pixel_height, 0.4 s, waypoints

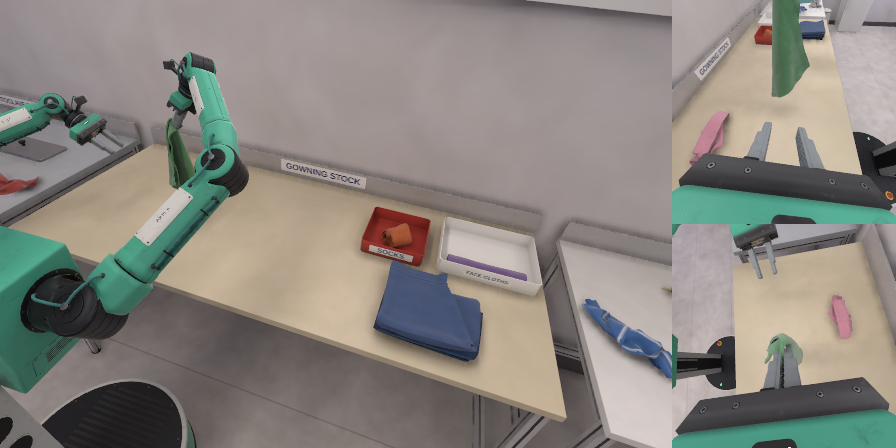R -470 480 1079, -51 85 15, 28 0 96, 3. L -726 608 1128, 81 57 -14, -28 16 -95, 36. Base. Camera 901, 4 62 78, 100 -7 0

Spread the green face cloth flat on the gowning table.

R177121421500500500499 L114146292 B500500500
